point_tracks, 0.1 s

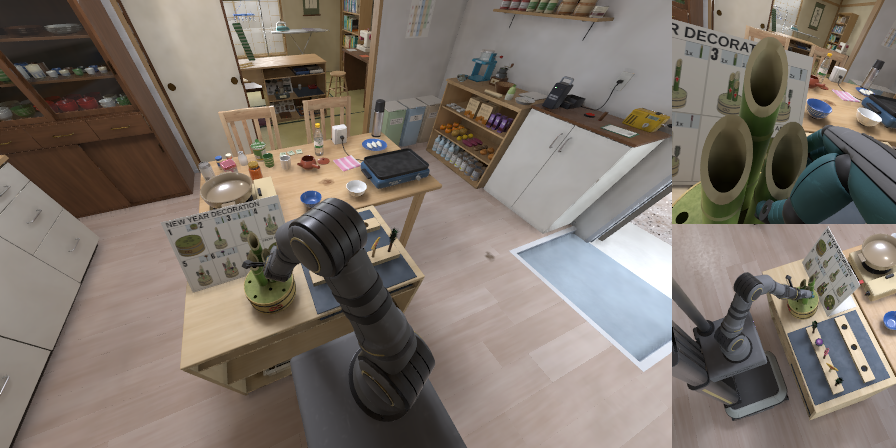R -229 135 775, -46 55 69, 15 -72 67, 28, tips 13 17 104, 18 57 105, 3 57 106. Base. Camera 847, 0 -68 -73
0: (278.7, 245.2, 0.692)
1: (266.3, 267.9, 0.759)
2: (271.2, 256.3, 0.791)
3: (0.013, 0.017, 0.104)
4: (0.018, 0.057, 0.105)
5: (0.003, 0.057, 0.106)
base: (0.000, 0.000, 0.000)

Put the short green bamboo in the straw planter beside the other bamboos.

0: (279.0, 246.8, 0.696)
1: (267.6, 267.3, 0.769)
2: (270.9, 259.3, 0.791)
3: (0.014, 0.032, 0.101)
4: (0.017, 0.047, 0.103)
5: (0.003, 0.051, 0.104)
